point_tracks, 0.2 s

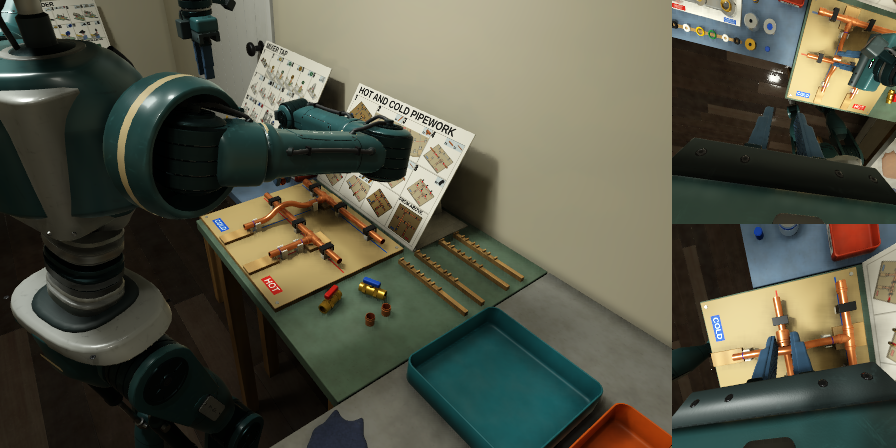R -134 -113 1136, -23 57 79, 81 -34 48, 19. L -298 -350 1049, -1 82 58, 57 48 -67, 30. Base. Camera 683, 1 -82 -58
0: (288.4, 143.4, 1.042)
1: (274.3, 179.9, 1.127)
2: (287.8, 175.4, 1.146)
10: (196.1, 13.5, 0.980)
11: (209.3, 72.9, 1.032)
12: (201.0, 67.4, 1.066)
base: (0.000, 0.000, 0.000)

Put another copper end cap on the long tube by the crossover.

0: (280.1, 144.9, 1.069)
1: (268.0, 175.3, 1.164)
2: (274.9, 173.1, 1.174)
10: (196.1, 13.4, 0.980)
11: (209.3, 72.8, 1.032)
12: (201.0, 67.3, 1.066)
